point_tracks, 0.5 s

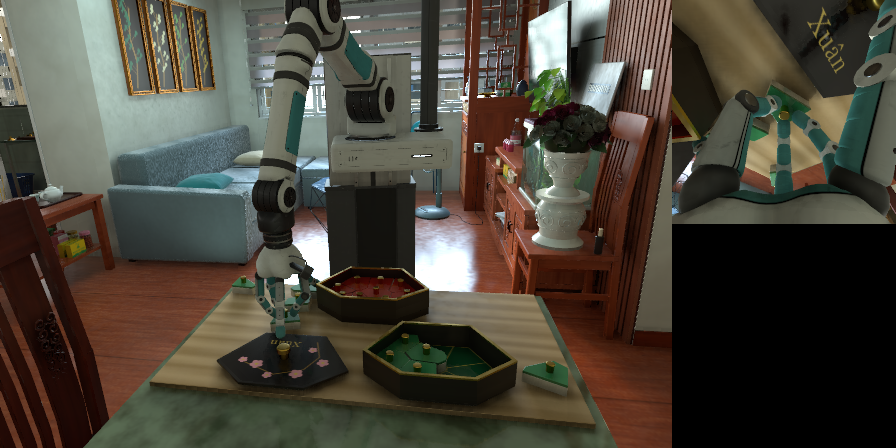R -110 183 958, 5 95 31, -96 -4 26, 21, tips 0 -18 147, 113 -37 129, 11 15 147, -11 15 147, -110 -35 132. Base. Camera 514, -5 -95 -31
0: (278.9, 256.5, 0.921)
1: (292.8, 309.1, 0.953)
2: (275.0, 307.4, 0.964)
3: (0.000, -0.018, 0.147)
4: (0.113, -0.037, 0.129)
5: (0.011, 0.015, 0.147)
6: (-0.011, 0.015, 0.147)
7: (-0.110, -0.035, 0.132)
base: (0.000, 0.000, 0.000)

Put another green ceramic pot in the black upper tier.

0: (278.9, 257.0, 0.922)
1: (288.2, 309.1, 0.956)
2: (279.5, 308.3, 0.961)
3: (0.000, -0.009, 0.146)
4: (0.112, -0.036, 0.129)
5: (0.005, 0.008, 0.146)
6: (-0.006, 0.008, 0.147)
7: (-0.113, -0.036, 0.128)
